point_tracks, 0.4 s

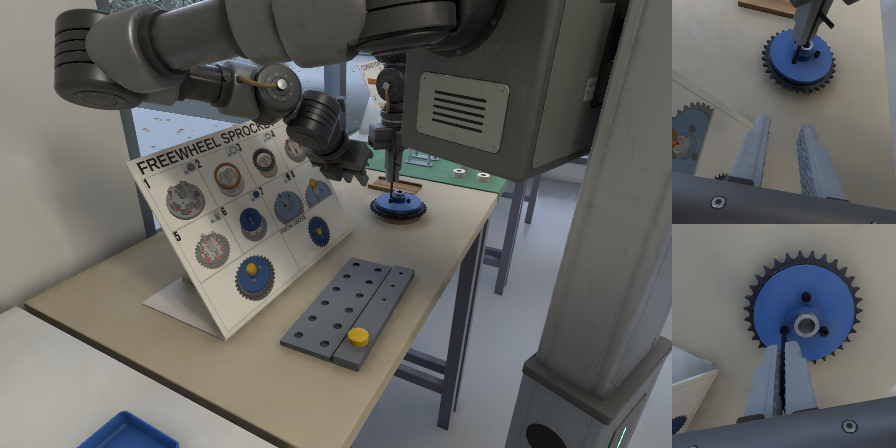R 130 -111 1042, -1 89 46, 97 -11 23, 5. L 40 -93 906, 37 35 86, 86 24 -46, 24. Base. Camera 1358, 0 -89 -45
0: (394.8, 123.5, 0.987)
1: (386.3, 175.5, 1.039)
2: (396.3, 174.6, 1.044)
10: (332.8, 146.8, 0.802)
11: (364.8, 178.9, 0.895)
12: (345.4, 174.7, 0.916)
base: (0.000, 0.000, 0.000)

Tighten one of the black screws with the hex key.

0: (394.4, 126.0, 0.989)
1: (386.6, 177.1, 1.045)
2: (395.5, 177.4, 1.043)
10: (332.8, 146.8, 0.802)
11: (364.7, 178.9, 0.895)
12: (345.3, 174.7, 0.916)
